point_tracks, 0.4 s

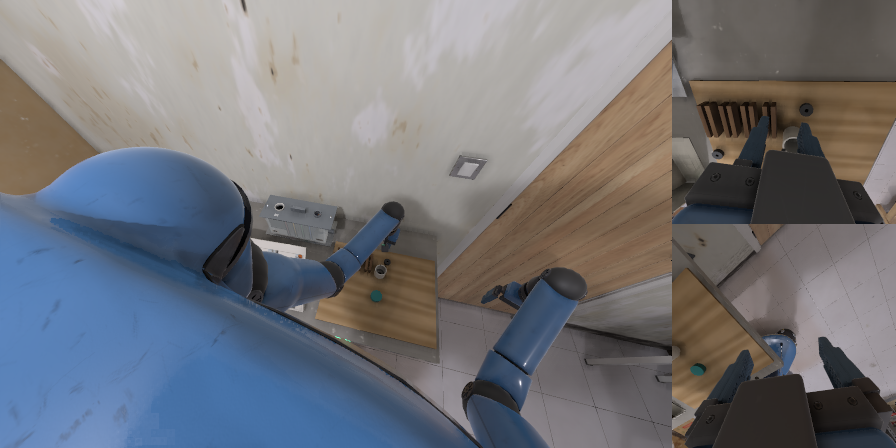R 516 265 693, 0 57 82, 79 50 -35, 94. L 186 90 928, -1 57 82, 92 33 -22, 43. Base. Head 38 55. Camera 936, 0 -57 -82
0: (529.3, 296.7, 0.595)
1: (482.9, 297.1, 0.713)
2: (521.7, 320.6, 0.673)
10: (385.7, 228.7, 0.830)
11: (387.2, 247.4, 0.921)
12: (372.7, 242.0, 0.935)
base: (0.000, 0.000, 0.000)
head: (0.663, 0.960)

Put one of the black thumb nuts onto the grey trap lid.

10: (393.6, 238.2, 0.847)
11: (395.4, 254.8, 0.940)
12: (379.6, 251.1, 0.950)
